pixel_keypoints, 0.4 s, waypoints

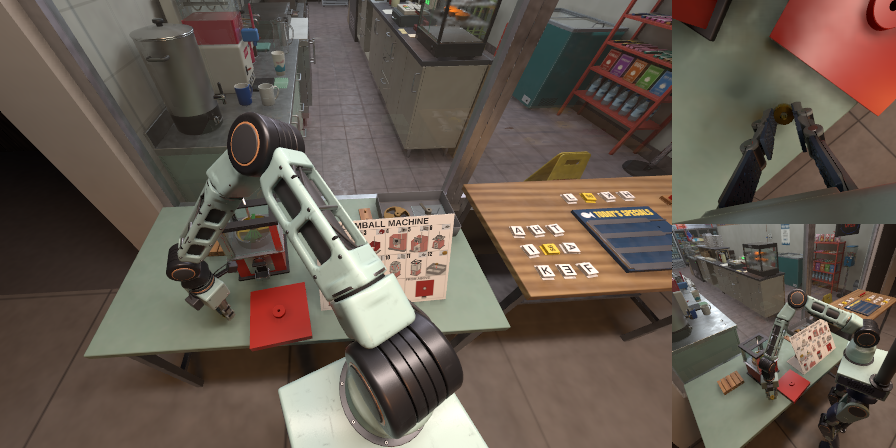R -340 268 786, 0 66 76, 87 37 -32, 25. Base. Camera 823, 0 -66 -75

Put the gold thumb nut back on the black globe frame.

R370545381383581388389583402 B500500500
